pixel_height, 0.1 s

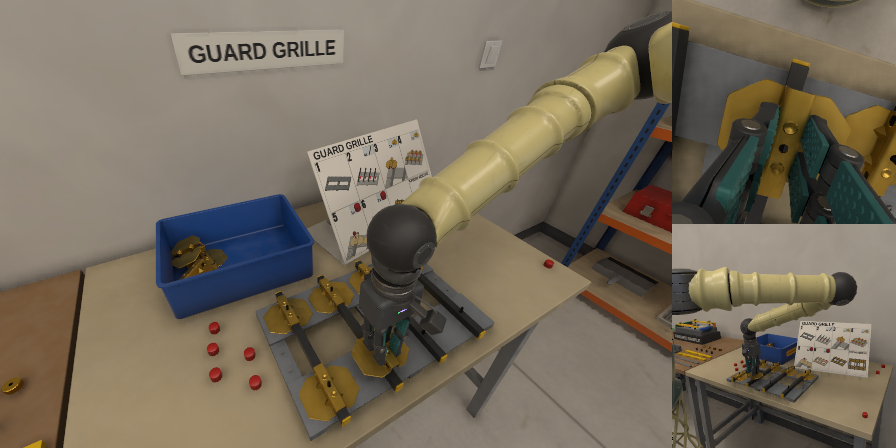R 86 473 309, 0 100 0, -87 0 -49, 20. Base. Camera 555, 1 58 81, 100 -1 0

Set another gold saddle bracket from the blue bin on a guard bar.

R381344077500500500481 B500500500
